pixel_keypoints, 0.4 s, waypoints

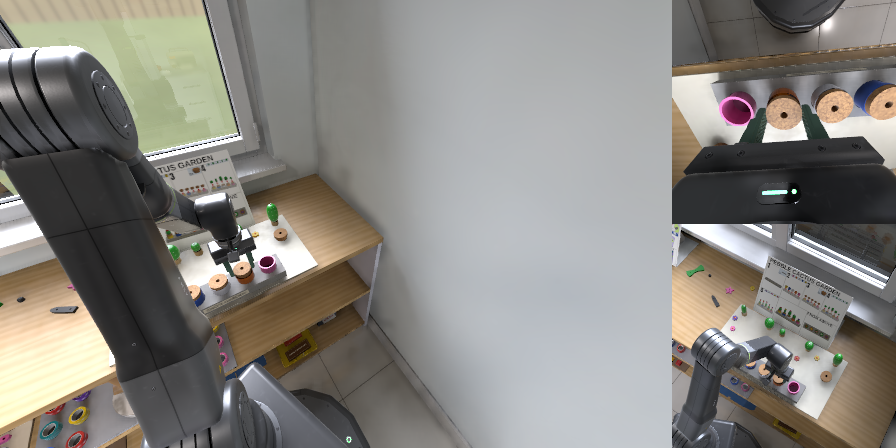R -282 131 752, 0 73 69, -85 37 -39, 50. Base. Camera 702, 0 -73 -69

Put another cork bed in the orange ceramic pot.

R395526508416559505396572510
